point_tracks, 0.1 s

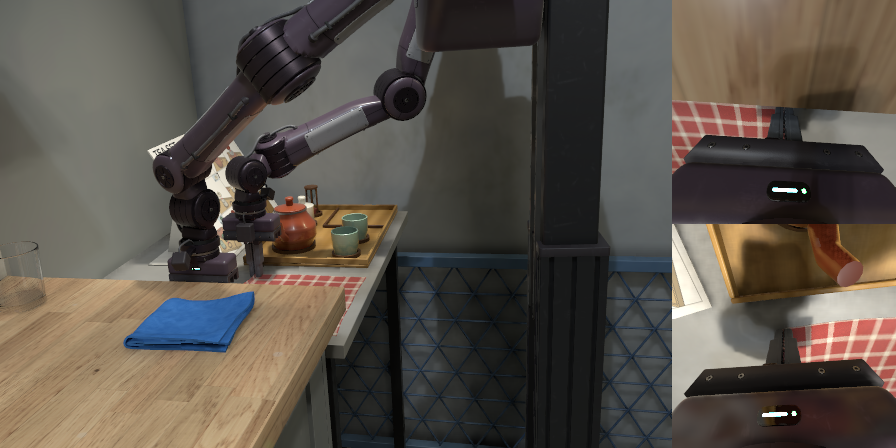R -168 98 1411, 6 95 30, 97 2 -26, 2. L -225 170 1193, 6 95 30, -97 -2 26, 2. Base. Camera 515, -7 -95 -30
0: (249.6, 214.9, 1.375)
1: (250.5, 269.3, 1.413)
2: (260.1, 269.7, 1.408)
10: (200.5, 255.2, 1.158)
11: (203.2, 318.1, 1.196)
12: (214.4, 318.8, 1.191)
base: (0.000, 0.000, 0.000)

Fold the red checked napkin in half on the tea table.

0: (250.2, 216.1, 1.376)
1: (251.8, 270.5, 1.414)
2: (260.7, 270.8, 1.409)
10: (200.8, 256.4, 1.158)
11: (204.0, 319.3, 1.196)
12: (214.3, 319.9, 1.191)
